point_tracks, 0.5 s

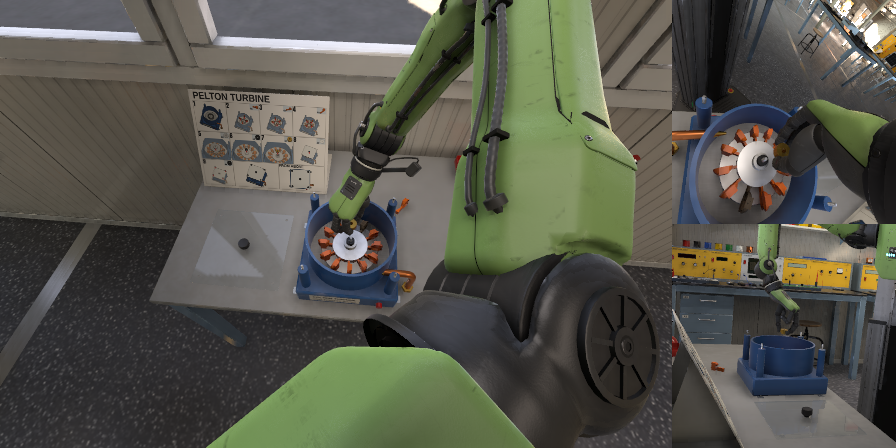R 36 -1 674, 5 46 89, -68 67 -31, 17, tips 16 30 124, 25 61 126, 6 63 125, -10 43 55. Base. Head -37 57. Camera 764, 0 -54 -84
0: (350.6, 194.7, 0.568)
1: (355.7, 217.5, 0.680)
2: (345.3, 228.0, 0.669)
3: (0.016, 0.030, 0.124)
4: (0.025, 0.061, 0.126)
5: (0.006, 0.063, 0.125)
6: (-0.010, 0.043, 0.055)
base: (0.000, 0.000, 0.000)
head: (-0.651, 1.001)

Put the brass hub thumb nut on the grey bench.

0: (361.6, 183.7, 0.571)
1: (362.1, 216.3, 0.674)
2: (355.8, 221.8, 0.665)
3: (0.018, 0.045, 0.119)
4: (0.023, 0.052, 0.123)
5: (0.006, 0.056, 0.123)
